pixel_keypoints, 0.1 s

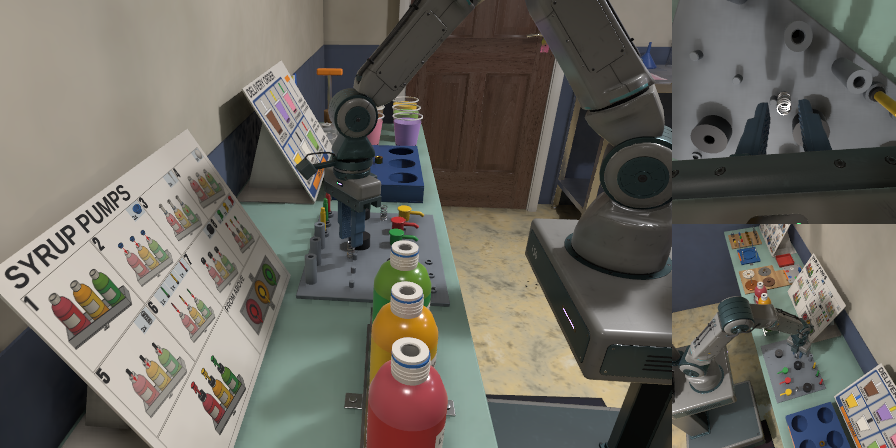R 27 21 874, 0 90 45, -54 -37 75, 28. Camera 1265, 0 -89 -45

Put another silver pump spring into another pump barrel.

R515431504520528507508515502
